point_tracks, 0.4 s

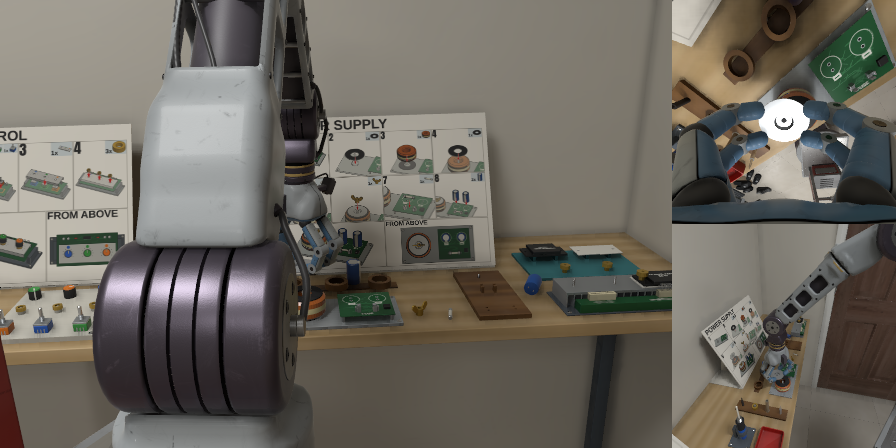R -59 72 1043, 2 95 32, 80 18 -57, 37, tips 19 -26 130, 18 27 130, -18 26 131, -18 -26 130. Base. Camera 476, -2 -95 -32
0: (296.1, 196.8, 1.004)
1: (285.9, 263.3, 1.059)
2: (312.7, 270.8, 1.027)
3: (0.019, -0.026, 0.130)
4: (0.018, 0.027, 0.130)
5: (-0.018, 0.026, 0.131)
6: (-0.018, -0.026, 0.130)
base: (0.000, 0.000, 0.000)

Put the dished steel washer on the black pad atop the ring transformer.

0: (299.5, 214.5, 0.990)
1: (292.4, 282.0, 1.041)
2: (312.6, 288.1, 1.017)
3: (0.019, -0.024, 0.130)
4: (0.018, 0.022, 0.129)
5: (-0.018, 0.021, 0.129)
6: (-0.018, -0.021, 0.129)
